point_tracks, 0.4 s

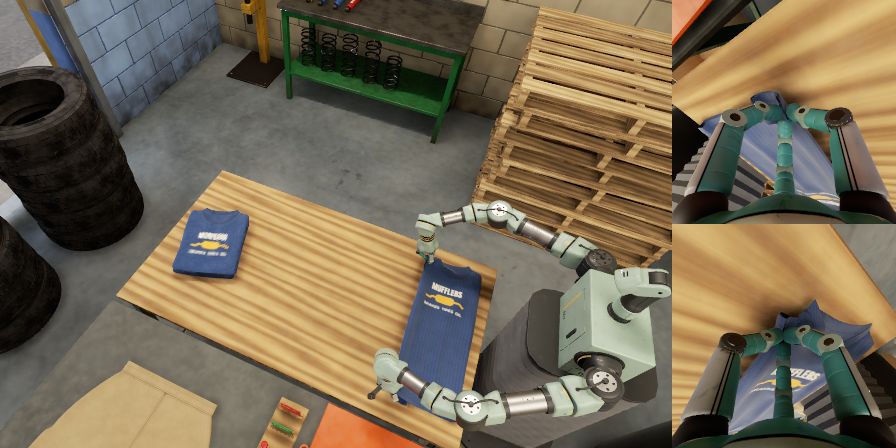R 418 155 1854, 20 66 72, 92 13 -37, 1, tips 0 -9 144, 7 3 144, -8 4 144. L 209 607 1499, 20 66 73, -92 -13 37, 4, tips 0 11 143, 8 -5 142, -8 -3 142. Base. Camera 1604, 4 -60 -80
0: (426.6, 240.6, 1.767)
1: (425.2, 257.0, 1.858)
2: (429.9, 257.8, 1.850)
3: (0.000, -0.009, 0.144)
4: (0.007, 0.003, 0.144)
5: (-0.008, 0.004, 0.144)
10: (388.9, 376.5, 1.412)
11: (389.1, 388.4, 1.503)
12: (395.3, 390.2, 1.495)
13: (0.000, 0.011, 0.143)
14: (0.008, -0.005, 0.142)
15: (-0.008, -0.003, 0.142)
base: (0.000, 0.000, 0.000)

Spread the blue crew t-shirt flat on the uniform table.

0: (421.6, 241.7, 1.786)
1: (415.5, 256.8, 1.884)
2: (427.6, 259.1, 1.865)
3: (0.000, 0.018, 0.124)
4: (-0.026, -0.015, 0.111)
5: (0.025, -0.015, 0.111)
10: (383.0, 376.2, 1.430)
11: (379.1, 386.6, 1.527)
12: (391.3, 390.3, 1.511)
13: (0.000, -0.014, 0.125)
14: (-0.023, 0.013, 0.114)
15: (0.021, 0.013, 0.115)
